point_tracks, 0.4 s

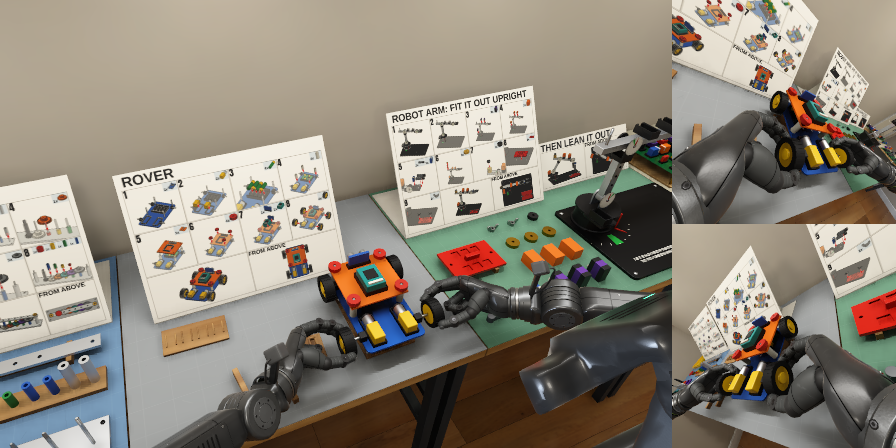R 190 166 891, -89 45 -10, -36 -53 77, 48, tips 16 13 124, 24 77 126, 6 76 125, -10 43 56, -22 42 51. L 11 213 833, 89 3 46, 38 52 -76, 48, tips 15 -14 124, 24 -77 125, 7 -77 125, -10 -43 56, -22 -42 51. Base. Camera 758, 0 -77 -64
0: (488.3, 280.9, 0.903)
1: (444.1, 322.1, 0.865)
2: (425.6, 298.0, 0.917)
3: (0.016, 0.013, 0.124)
4: (0.024, 0.077, 0.126)
5: (0.006, 0.076, 0.125)
6: (-0.010, 0.043, 0.056)
7: (-0.022, 0.042, 0.051)
10: (277.7, 348.9, 0.778)
11: (348.7, 356.3, 0.807)
12: (333.8, 328.9, 0.859)
13: (0.015, -0.014, 0.124)
14: (0.024, -0.077, 0.125)
15: (0.007, -0.077, 0.125)
16: (-0.010, -0.043, 0.056)
17: (-0.022, -0.042, 0.051)
base: (0.000, 0.000, 0.000)

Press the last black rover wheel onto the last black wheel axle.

0: (487.0, 281.7, 0.902)
1: (440.7, 320.3, 0.870)
2: (426.2, 301.4, 0.911)
3: (0.018, 0.038, 0.120)
4: (0.022, 0.062, 0.123)
5: (0.006, 0.066, 0.122)
6: (-0.010, 0.043, 0.055)
7: (-0.021, 0.042, 0.051)
10: (279.2, 347.5, 0.779)
11: (348.3, 351.9, 0.814)
12: (336.6, 330.5, 0.854)
13: (0.017, -0.037, 0.120)
14: (0.023, -0.065, 0.123)
15: (0.007, -0.063, 0.121)
